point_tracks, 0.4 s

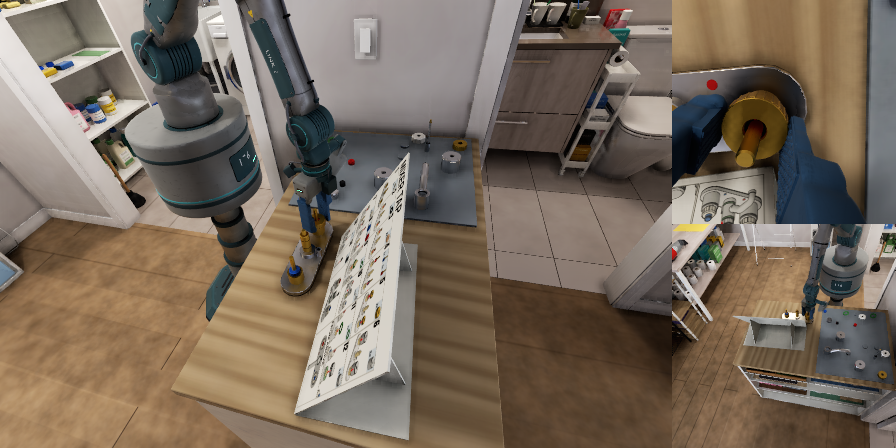R -33 -20 828, 8 71 70, 62 -59 52, 42. Base. Camera 615, -8 -71 -70
0: (316.7, 177.6, 0.744)
1: (314.2, 222.3, 0.812)
2: (329.8, 208.4, 0.845)
base: (0.000, 0.000, 0.000)

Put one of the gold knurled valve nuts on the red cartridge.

0: (317.7, 178.8, 0.741)
1: (314.7, 222.0, 0.813)
2: (331.2, 211.0, 0.838)
